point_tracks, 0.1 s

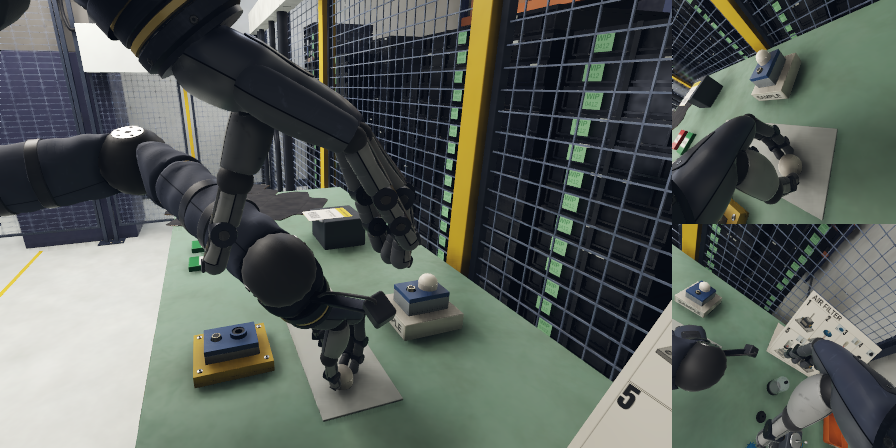R -22 16 266, 0 94 34, 97 -8 23, 96, tips 15 -12 123, 21 106 124, 4 106 125, -13 107 122, -28 104 102. L 9 200 531, 1 94 34, -49 30 -82, 24, tips 15 -26 124, 24 -64 125, 7 -66 125, -10 -40 64, -21 -39 58. Camera 390, 0 -94 -34
0: (297.3, 57.0, 0.226)
1: (215.1, 255.7, 0.253)
2: (382.7, 239.0, 0.280)
3: (0.015, -0.012, 0.123)
4: (0.021, 0.106, 0.124)
5: (0.004, 0.106, 0.125)
6: (-0.013, 0.107, 0.122)
7: (-0.028, 0.104, 0.102)
10: (341.5, 291.9, 0.491)
11: (333.7, 379.2, 0.513)
12: (348.9, 359.7, 0.549)
13: (0.015, -0.026, 0.124)
14: (0.024, -0.064, 0.125)
15: (0.007, -0.066, 0.125)
16: (-0.010, -0.040, 0.064)
17: (-0.021, -0.039, 0.058)

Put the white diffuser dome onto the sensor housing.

0: (297.2, 56.8, 0.226)
1: (215.0, 255.5, 0.253)
2: (382.5, 238.8, 0.280)
10: (340.8, 281.4, 0.486)
11: (335.9, 366.4, 0.515)
12: (345.8, 354.2, 0.538)
13: (0.016, -0.040, 0.120)
14: (0.023, -0.056, 0.123)
15: (0.006, -0.059, 0.123)
16: (-0.010, -0.040, 0.061)
17: (-0.020, -0.039, 0.056)
